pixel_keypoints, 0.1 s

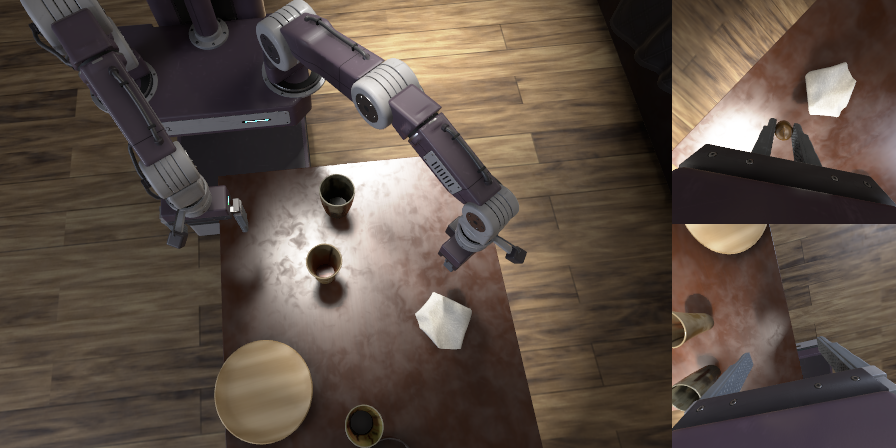R -244 8 925, 0 33 94, -99 10 -4, 110. L 253 75 975, 4 37 93, -76 61 -21, 28. Camera 1038, 0 -33 -94

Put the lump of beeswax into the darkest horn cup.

R361471500410499500345509500 L629517491607554494621536492
